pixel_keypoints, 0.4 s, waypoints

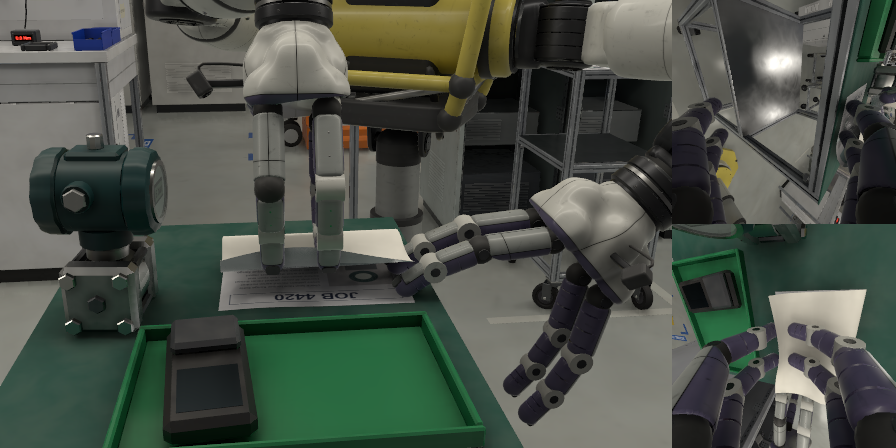R -39 28 744, 2 100 3, -7 -3 100, 13, tips 29 -20 234, 29 19 234, -29 19 234, -29 -19 234. L 158 131 817, -75 64 18, -66 -68 -31, 202, tips 29 117 235, 29 -117 235, -29 -117 235, -29 117 235. Camera 1309, 0 -94 -35

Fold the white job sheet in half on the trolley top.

R460393500465563488463557510t500492500i500509500m500509500r500491500 L711567500572572501686748500t500498501r500499500
